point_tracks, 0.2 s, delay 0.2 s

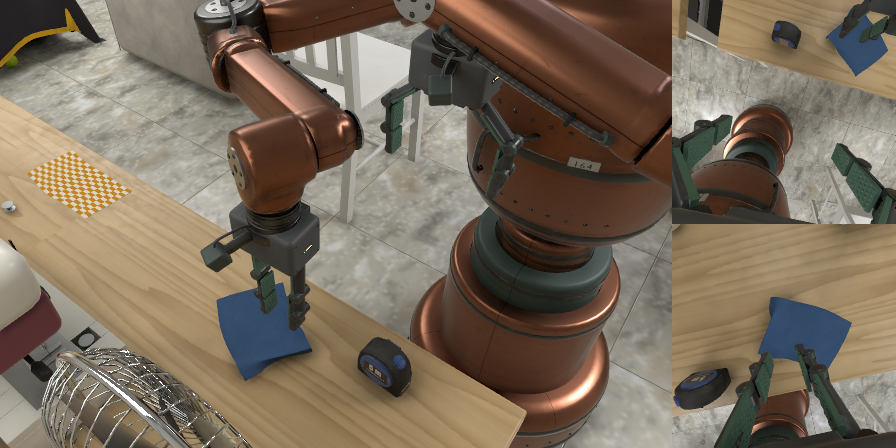R -74 115 793, -1 70 72, -82 -42 39, 36. L 138 -71 753, 1 71 71, -80 -42 44, 138. Camera 1466, -1 -71 -71
0: (276.0, 248.3, 0.707)
1: (297.4, 315.7, 0.782)
2: (265.4, 296.5, 0.804)
10: (452.4, 89.0, 0.669)
11: (389.9, 146.9, 0.788)
12: (495.3, 192.7, 0.719)

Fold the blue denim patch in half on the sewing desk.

0: (272.0, 258.7, 0.702)
1: (288.4, 324.3, 0.778)
2: (268.1, 306.2, 0.799)
10: (452.3, 89.0, 0.669)
11: (389.8, 146.9, 0.788)
12: (495.2, 192.8, 0.719)
